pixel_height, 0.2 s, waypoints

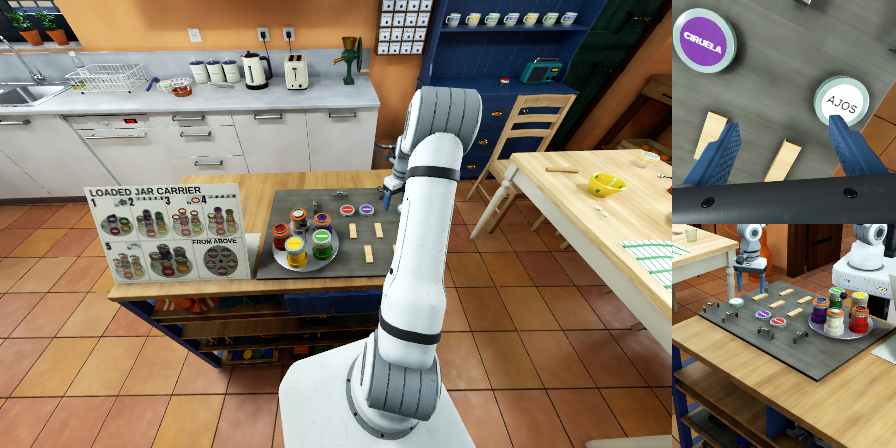R 219 602 666, 0 100 0, 86 0 52, 75. Camera 686, 0 73 68, 100 0 0

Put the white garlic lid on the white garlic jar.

R403200075500504499500
